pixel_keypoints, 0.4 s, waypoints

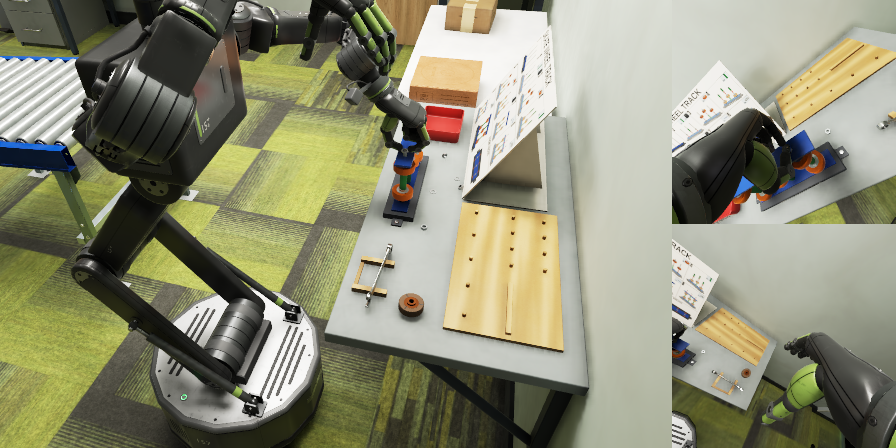R 14 -235 739, 3 74 67, 96 16 -22, 96, tips 15 -12 123, 21 106 124, 4 106 125, -13 107 122, -28 104 102. L 151 -155 1139, 7 75 66, -96 -13 25, 3, tips 18 -33 106, 18 -58 108, 7 -44 68, -10 -41 60, -21 -40 54. Base. Camera 1599, -3 -75 -67

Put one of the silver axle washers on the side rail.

L569317501564391500572393502t500498499i500504498m500500499r500500500l500501500 B500500500
